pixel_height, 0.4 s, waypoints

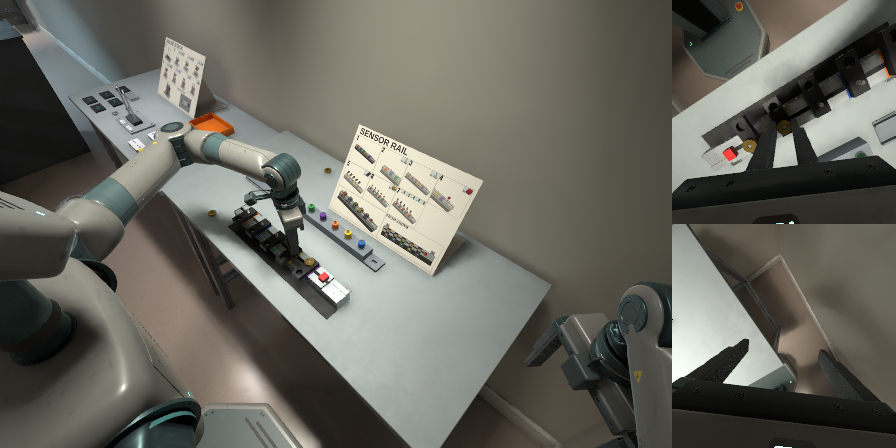R 328 569 166, 0 100 0, 7 0 -100, 128. L -132 736 638, 0 100 0, -37 0 93, 27. Base. Camera 814, -1 71 70, 100 1 0

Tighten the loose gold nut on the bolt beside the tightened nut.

R555406244500500500500 L292245078500584500491 B500500500
